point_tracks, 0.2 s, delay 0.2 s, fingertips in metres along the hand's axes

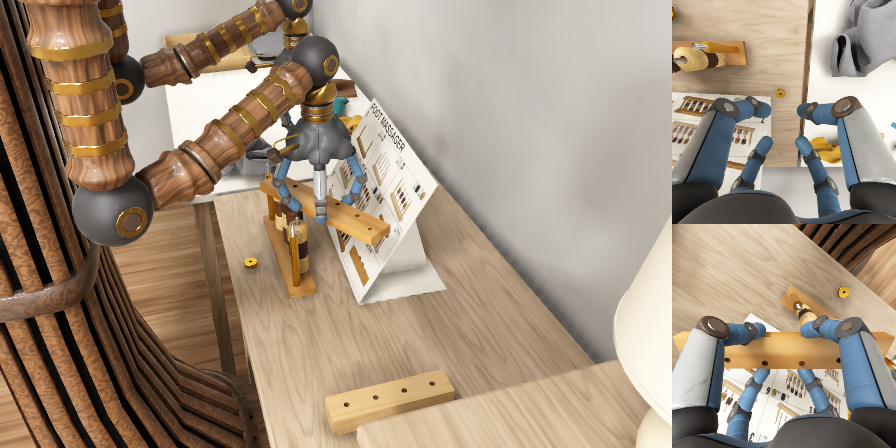R -30 -43 1187, 2 83 56, -5 -56 83, 76, tips 0 -48 178, 47 -2 178, -3 47 178, -48 2 178. L -87 -257 1489, 1 83 56, -87 -26 41, 59, tips 0 39 179, 39 1 179, 0 -39 179, -39 0 179. Base. Camera 836, -2 -83 -56
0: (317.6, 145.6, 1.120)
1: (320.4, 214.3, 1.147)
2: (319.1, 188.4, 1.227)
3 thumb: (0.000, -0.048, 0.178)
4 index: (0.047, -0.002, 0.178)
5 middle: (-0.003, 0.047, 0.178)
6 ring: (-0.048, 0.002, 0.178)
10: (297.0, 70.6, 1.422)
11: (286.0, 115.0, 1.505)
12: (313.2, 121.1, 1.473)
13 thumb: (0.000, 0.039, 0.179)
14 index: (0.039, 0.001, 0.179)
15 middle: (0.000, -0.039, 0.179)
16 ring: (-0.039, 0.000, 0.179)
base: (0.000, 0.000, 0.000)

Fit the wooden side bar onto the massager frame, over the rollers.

0: (309.1, 130.3, 1.173)
1: (305.8, 194.0, 1.209)
2: (317.2, 174.2, 1.273)
3 thumb: (0.000, -0.038, 0.175)
4 index: (0.034, 0.008, 0.174)
5 middle: (0.007, 0.034, 0.173)
6 ring: (-0.033, -0.009, 0.173)
10: (297.0, 70.7, 1.422)
11: (286.0, 115.0, 1.505)
12: (313.2, 121.1, 1.473)
